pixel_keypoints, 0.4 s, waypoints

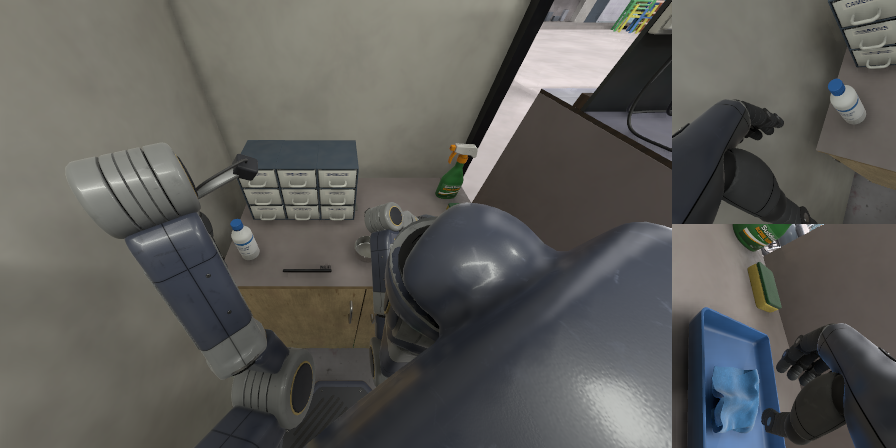R 276 60 662, 45 72 53, 72 -64 26, 40, tips 15 19 124, 21 75 125, 4 75 126, -12 75 122, -28 77 109. L -234 41 407, 0 67 74, 71 53 -47, 96, tips 15 12 123, 21 -106 124, 4 -106 125, -13 -107 122, -28 -104 102. Head -45 48. Camera 612, 0 -67 -75

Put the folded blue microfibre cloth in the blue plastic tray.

R597473422588537438606505466t500479500i500521500m500521500r500518500l500520497 L335458499386562500358507500
